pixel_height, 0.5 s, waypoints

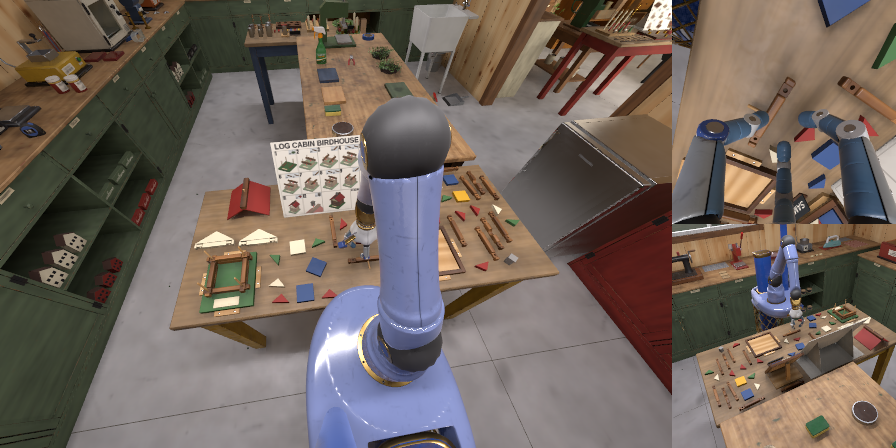R 88 688 380, -1 100 0, -15 0 99, 39, tips 0 -28 146, 24 14 146, -24 14 147. Base. Head -8 55. Camera 768, 0 82 57, 100 0 0

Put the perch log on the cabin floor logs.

R372248072501500500501t500499500i500500500m500500500 B500500500 E500500
